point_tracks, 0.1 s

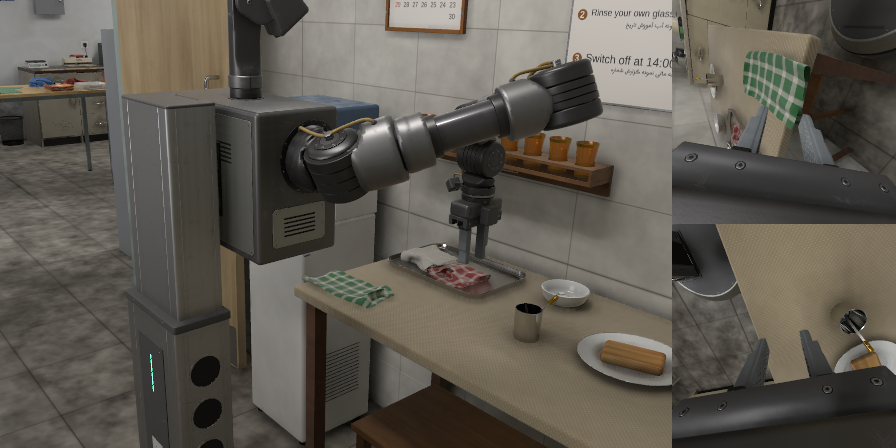R 283 65 1374, -2 95 31, 78 -18 61, 40. L -76 64 1828, 51 75 -42, -38 64 67, 40. Base. Camera 689, 2 -95 -31
0: (476.0, 198.5, 1.338)
1: (461.5, 257.0, 1.356)
2: (480.2, 251.1, 1.393)
10: (286.9, 213.8, 1.878)
11: (303.9, 252.6, 1.848)
12: (311.5, 239.3, 1.807)
base: (0.000, 0.000, 0.000)

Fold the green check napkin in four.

0: (476.1, 198.6, 1.338)
1: (461.6, 257.0, 1.356)
2: (480.2, 251.2, 1.392)
10: (286.9, 214.1, 1.879)
11: (303.9, 252.9, 1.848)
12: (311.5, 239.5, 1.808)
